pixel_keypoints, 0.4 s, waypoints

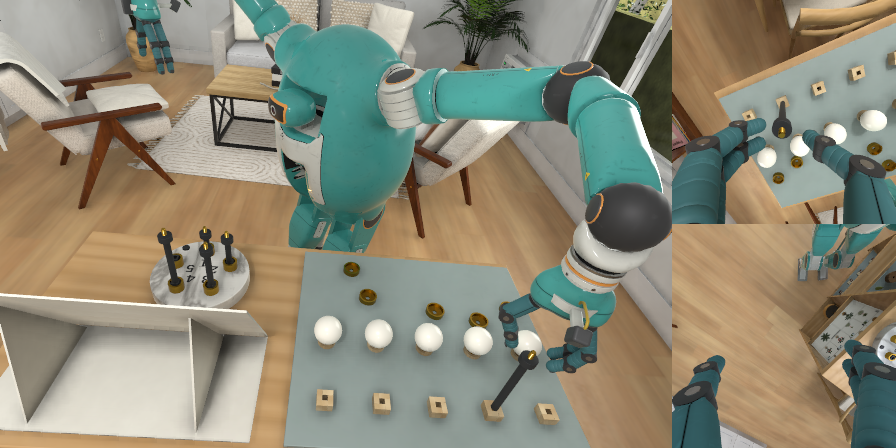R -454 -412 968, -10 78 62, 65 52 -55, 126, tips 0 -75 146, 12 74 147, -12 74 147. L 280 176 549, -10 78 62, -90 -34 28, 39, tips 0 29 145, 12 -27 146, -12 -28 147. Base. Camera 646, 10 -78 -62

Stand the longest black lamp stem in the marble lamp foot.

R308171500 L728614526667681522713710521t500500500i500500500m500500500 B500500500
